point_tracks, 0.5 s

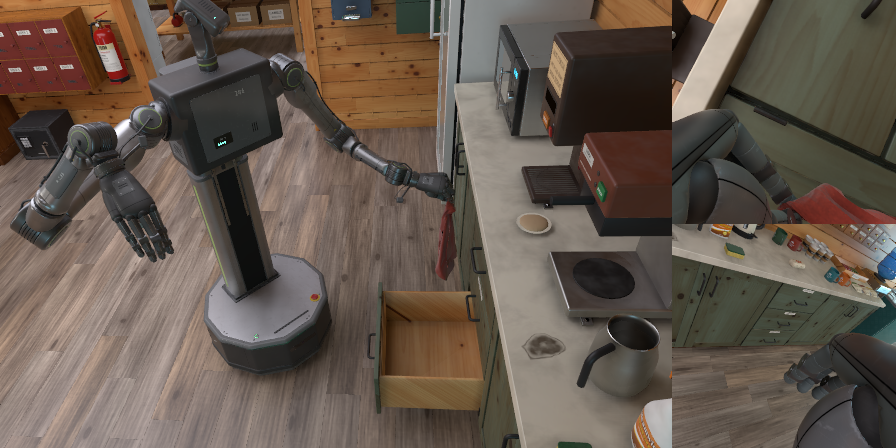R -420 27 1147, 9 77 63, 63 44 -64, 114, tips 18 -13 147, 25 124 148, 5 125 149, -15 125 145, -33 123 122. L 455 -96 1977, 68 42 60, -68 6 73, 0, tips 16 -45 149, 20 -61 149, 7 -53 75, -12 -51 66, -26 -50 61. Camera 1947, -10 -77 -63
0: (135.0, 192.6, 1.072)
1: (142.0, 221.8, 1.190)
2: (165.0, 248.5, 1.105)
3: (0.018, -0.013, 0.147)
4: (0.025, 0.124, 0.148)
5: (0.005, 0.125, 0.149)
6: (-0.015, 0.125, 0.145)
7: (-0.033, 0.123, 0.122)
10: (432.2, 185.0, 1.905)
11: (447.1, 199.2, 1.984)
12: (451.4, 198.7, 1.969)
13: (0.016, -0.045, 0.149)
14: (0.020, -0.061, 0.149)
15: (0.007, -0.053, 0.075)
16: (-0.012, -0.051, 0.066)
17: (-0.026, -0.050, 0.061)

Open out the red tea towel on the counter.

0: (135.0, 192.6, 1.072)
1: (142.0, 221.8, 1.190)
2: (164.9, 248.5, 1.105)
10: (432.2, 185.0, 1.905)
11: (447.2, 199.2, 1.984)
12: (451.4, 198.7, 1.969)
13: (0.019, -0.061, 0.144)
14: (0.022, -0.046, 0.144)
17: (-0.025, -0.049, 0.061)
